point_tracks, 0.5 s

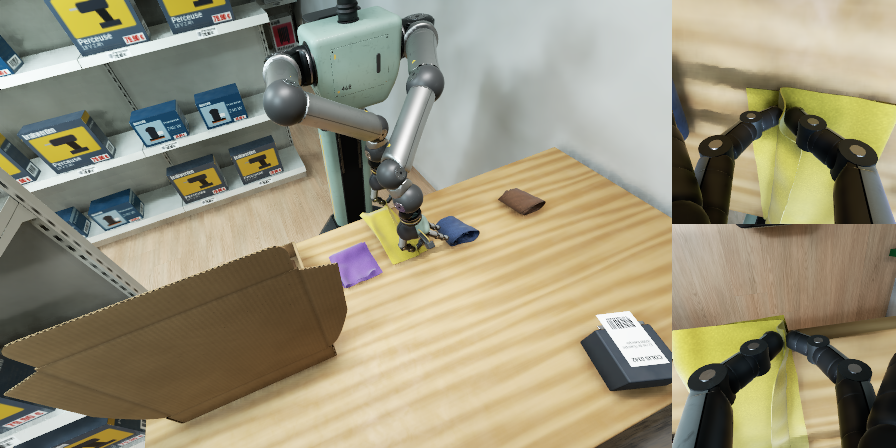R 181 -85 1090, 24 61 76, 91 -42 5, 0, tips 0 -10 145, 23 98 133, 0 8 147, -23 98 133. L 249 71 942, 28 59 76, -89 45 -2, 0, tips 0 9 145, 23 -94 136, 0 -8 148, -23 -94 136. Base. Camera 805, -12 -66 -74
0: (380.7, 175.4, 0.999)
1: (382.2, 200.7, 1.090)
2: (387.2, 198.4, 1.091)
3: (0.000, -0.010, 0.145)
4: (0.023, 0.098, 0.133)
5: (0.000, 0.008, 0.147)
6: (-0.023, 0.098, 0.133)
10: (410.7, 223.1, 0.851)
11: (411.3, 247.0, 0.942)
12: (417.0, 244.2, 0.942)
13: (0.000, 0.009, 0.145)
14: (0.023, -0.094, 0.136)
15: (0.000, -0.008, 0.148)
16: (-0.023, -0.094, 0.136)
base: (0.000, 0.000, 0.000)

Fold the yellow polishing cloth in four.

0: (382.5, 174.0, 0.998)
1: (382.9, 199.9, 1.088)
2: (390.8, 196.2, 1.089)
3: (0.000, -0.017, 0.145)
4: (0.023, 0.102, 0.129)
5: (0.000, 0.016, 0.146)
6: (-0.023, 0.102, 0.129)
10: (411.9, 221.4, 0.851)
11: (412.6, 245.7, 0.942)
12: (420.7, 241.5, 0.941)
13: (0.000, 0.016, 0.145)
14: (0.023, -0.103, 0.128)
15: (0.000, -0.014, 0.147)
16: (-0.023, -0.103, 0.128)
